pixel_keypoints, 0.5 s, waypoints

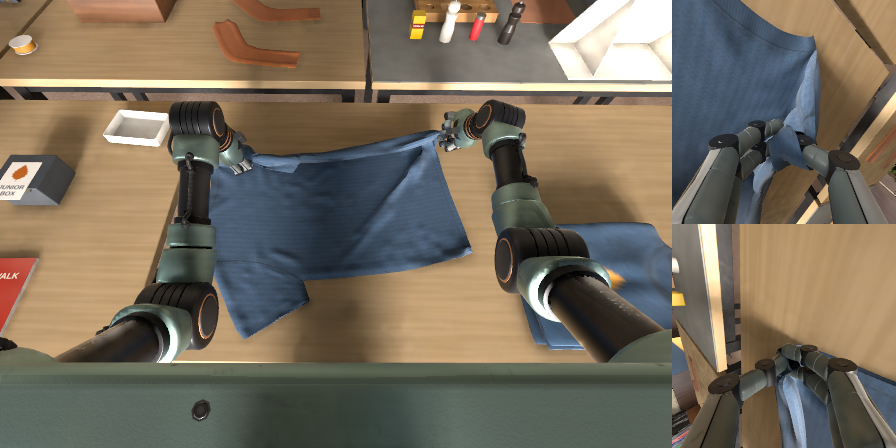R 296 -248 859, -13 -18 98, 19 96 20, 0, tips 0 -4 141, 12 6 144, -12 9 145. L -228 -162 770, 3 5 100, -34 -94 5, 0, tips 0 5 142, 12 -8 145, -12 -7 145. Base. Head 0 60. Camera 1471, 0 -49 -87

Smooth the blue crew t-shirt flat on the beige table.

R629367513605369512606379512t500516491i500485493m500483492 L394413508410430506413442504t500483490i500516492m500515493 B501500500 E500500
